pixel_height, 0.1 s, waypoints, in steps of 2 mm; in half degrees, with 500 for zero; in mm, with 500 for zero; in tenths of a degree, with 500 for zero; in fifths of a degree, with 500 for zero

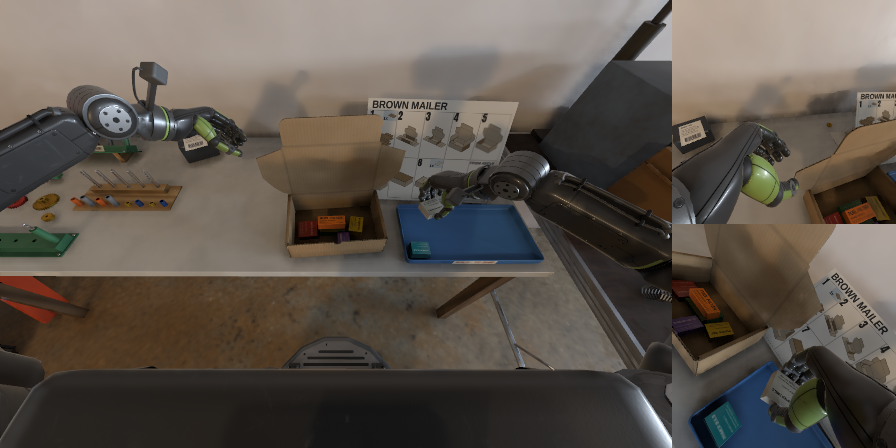R 250 465 377, 0 100 0, -40 0 92, 39, tips 16 20 124, 21 75 125, 4 75 125, -13 74 122, -27 72 110. L -227 330 455, 64 77 5, 8 0 -100, 33, tips 15 -23 124, 21 -70 126, 4 -70 125, -12 -70 122, -28 -72 109. Base. Head 0 55. Camera 1299, 0 82 57, 100 0 0

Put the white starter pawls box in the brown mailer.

R416203423499504500485t501521495i500487497m500494499r500496499l500500500 L237144484500500500499t501500499r500500500l501500500 B500500500 E495498
